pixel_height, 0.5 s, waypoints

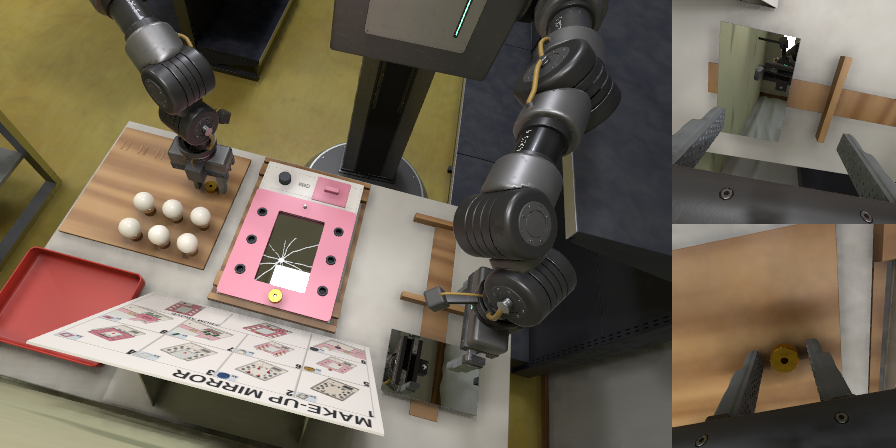R -195 746 481, 0 100 0, 98 0 -18, 44. L 261 621 157, -1 100 0, 27 0 96, 110. Base. Camera 767, 9 88 47, 100 -10 0

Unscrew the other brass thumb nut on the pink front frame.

R207174058500515500500
